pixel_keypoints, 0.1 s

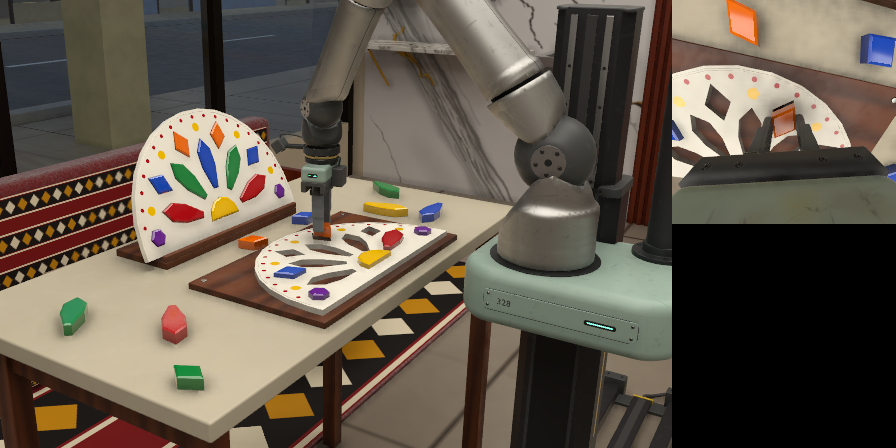R -28 -3 1488, -1 95 32, 28 -30 91, 32. Base. Camera 527, 1 -95 -32

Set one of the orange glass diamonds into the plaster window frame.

R485408500482503503488493497 B500500500
